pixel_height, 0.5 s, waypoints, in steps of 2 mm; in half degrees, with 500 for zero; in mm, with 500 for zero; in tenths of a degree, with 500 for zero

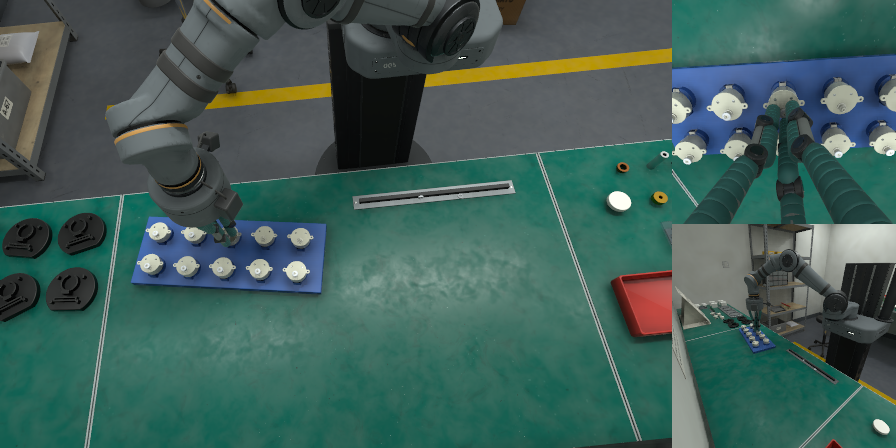R -226 667 287, 0 100 0, 81 0 58, 9. Base. Camera 1528, -4 91 41, 100 4 0

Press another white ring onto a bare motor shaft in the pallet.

R224233432500500500498
